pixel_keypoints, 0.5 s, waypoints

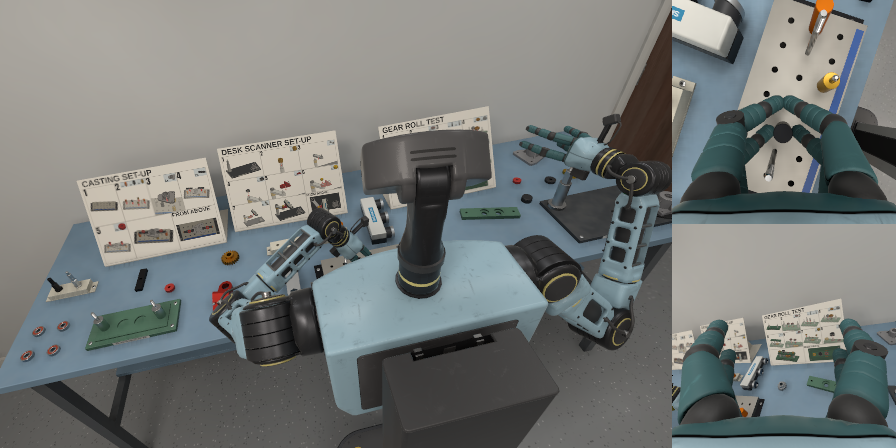R 502 -205 864, -40 -53 74, 90 -10 41, 112, tips 19 -66 131, 19 66 131, -19 66 131, -19 -66 131. L 81 98 1093, 50 44 74, 49 56 -67, 0, tips 19 6 131, 19 -7 131, -19 -18 131, -19 16 131. Base. Camera 1740, -9 -74 -67

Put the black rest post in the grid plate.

R756400500690370500727369500 L507527508528553508524547507t500498499i500504498m500504499r500495498 B500500500
